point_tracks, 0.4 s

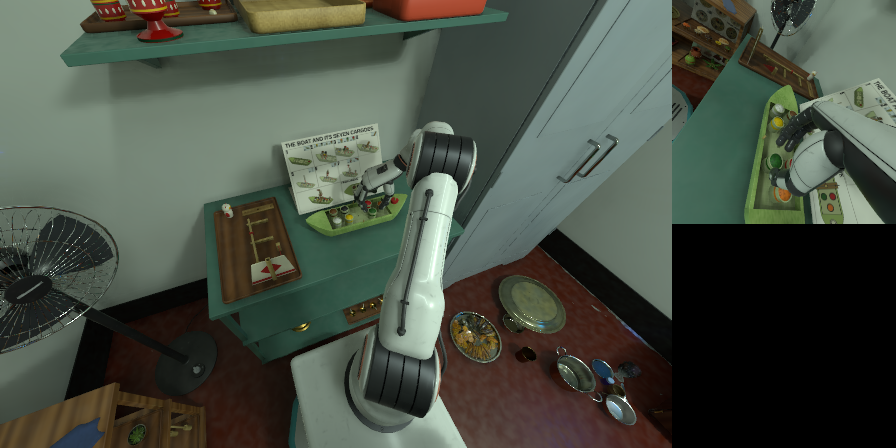R 149 -72 983, 0 65 76, -100 3 -2, 42, tips 21 35 177, 33 98 178, 9 98 178, -14 57 94, -30 55 85. Base. Camera 788, 0 -65 -76
0: (376.2, 181.6, 0.891)
1: (380.2, 204.7, 0.983)
2: (364.6, 205.1, 0.982)
3: (0.021, 0.035, 0.177)
4: (0.033, 0.098, 0.178)
5: (0.009, 0.098, 0.178)
6: (-0.014, 0.057, 0.094)
7: (-0.030, 0.055, 0.085)
base: (0.000, 0.000, 0.000)

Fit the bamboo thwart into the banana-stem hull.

0: (372.2, 170.8, 0.856)
1: (376.8, 196.3, 0.947)
2: (360.6, 196.2, 0.947)
3: (0.021, 0.034, 0.177)
6: (-0.014, 0.057, 0.093)
